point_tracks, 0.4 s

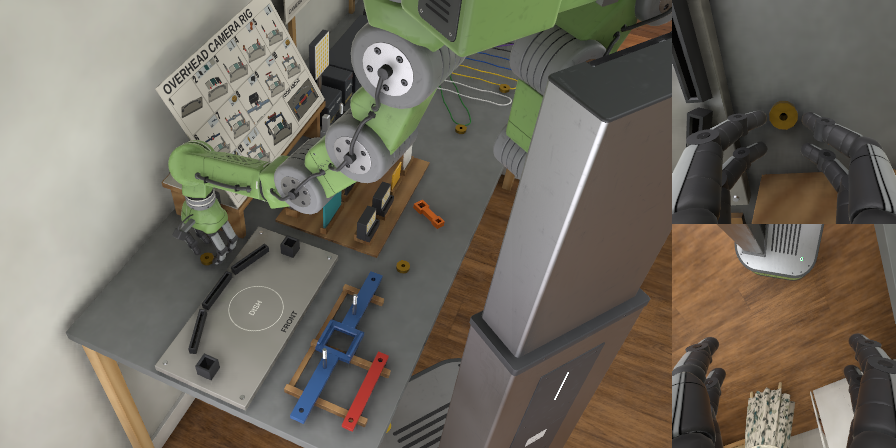R 584 -83 1361, 0 68 73, -63 -57 53, 126, tips 18 -74 147, 18 74 147, -18 74 147, -18 -74 147. L -272 54 1469, 0 68 73, -86 -37 35, 35, tips 18 25 147, 18 -26 147, -18 -26 147, -18 27 146. Base. Camera 1133, 0 -68 -73
0: (643.5, 135.9, 1.274)
1: (655.2, 201.9, 1.323)
2: (593.5, 163.0, 1.400)
3: (0.018, -0.074, 0.147)
4: (0.018, 0.074, 0.147)
5: (-0.018, 0.074, 0.147)
6: (-0.018, -0.074, 0.147)
10: (202.4, 209.7, 1.382)
11: (200.5, 243.1, 1.479)
12: (220.5, 252.7, 1.460)
13: (0.018, 0.025, 0.147)
14: (0.018, -0.026, 0.147)
15: (-0.018, -0.026, 0.147)
16: (-0.018, 0.027, 0.146)
base: (0.000, 0.000, 0.000)

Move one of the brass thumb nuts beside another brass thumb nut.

0: (643.7, 136.0, 1.273)
1: (655.3, 202.0, 1.323)
2: (593.6, 163.1, 1.400)
10: (203.3, 212.4, 1.387)
11: (205.3, 247.3, 1.481)
12: (217.0, 252.9, 1.470)
13: (0.018, 0.021, 0.146)
14: (0.018, -0.021, 0.147)
15: (-0.018, -0.013, 0.147)
16: (-0.018, 0.012, 0.146)
